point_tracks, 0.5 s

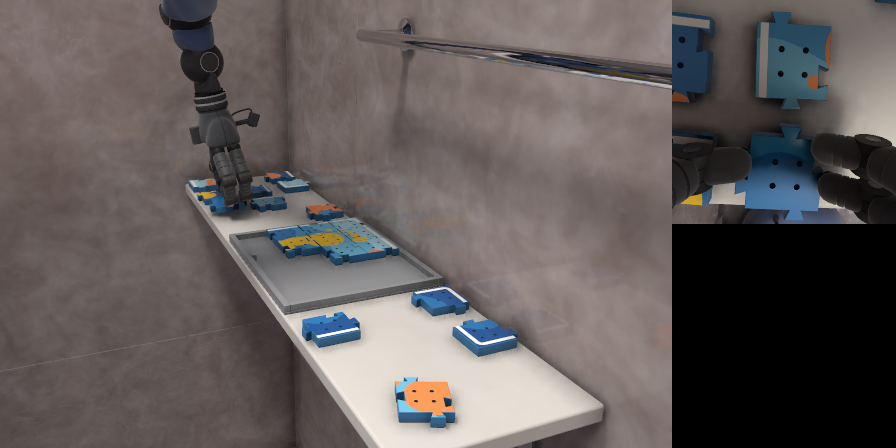R -200 -48 1292, 16 93 34, 40 25 -88, 42, tips 0 -33 159, 15 27 159, -15 35 161. Base. Camera 403, 0 -94 -33
0: (218.4, 138.2, 1.252)
1: (227.7, 194.9, 1.320)
2: (236.0, 202.0, 1.265)
3: (0.000, -0.033, 0.159)
4: (0.015, 0.027, 0.159)
5: (-0.015, 0.035, 0.161)
base: (0.000, 0.000, 0.000)

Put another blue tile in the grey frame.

0: (218.3, 132.6, 1.249)
1: (228.8, 190.6, 1.309)
2: (234.9, 195.6, 1.269)
3: (0.000, -0.024, 0.156)
4: (0.015, 0.023, 0.158)
5: (-0.015, 0.022, 0.157)
